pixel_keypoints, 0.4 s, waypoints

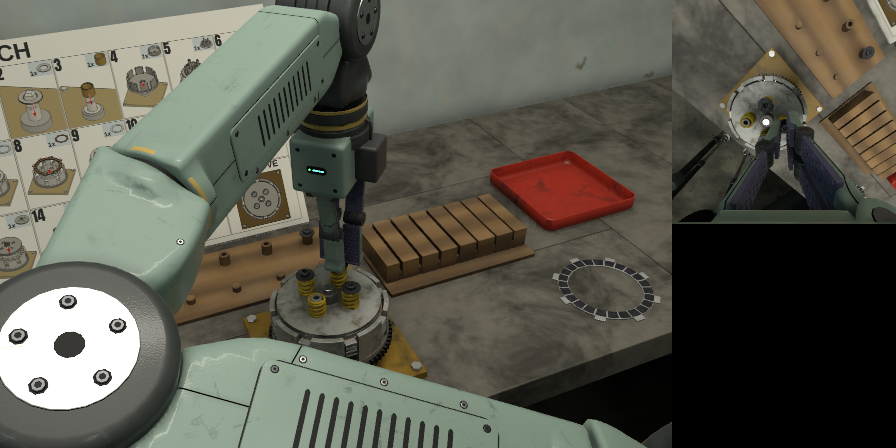R 2 29 697, 3 82 58, 36 -55 76, 6. Base. Camera 538, -3 -82 -57

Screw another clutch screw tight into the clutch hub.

R496390502491546512509539491 B500500500
